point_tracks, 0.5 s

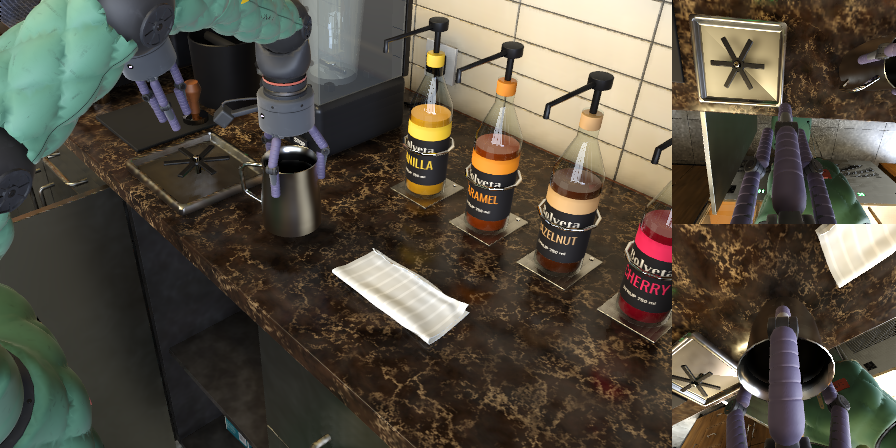R -73 -74 1073, 0 82 58, 62 45 -64, 85. L -259 -174 1087, 20 69 70, 94 7 -34, 33. Camera 681, 0 -82 -58
0: (285.1, 106.2, 1.003)
1: (269.9, 162.9, 1.106)
2: (308.6, 190.1, 1.039)
10: (142.3, 48.4, 1.003)
11: (186.7, 114.0, 1.078)
12: (158.3, 113.6, 1.096)

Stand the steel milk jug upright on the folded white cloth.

0: (352.7, 128.2, 0.934)
1: (334.7, 189.8, 1.029)
2: (369.8, 213.6, 0.977)
10: (142.6, 48.6, 1.002)
11: (187.0, 114.2, 1.077)
12: (158.5, 113.7, 1.095)
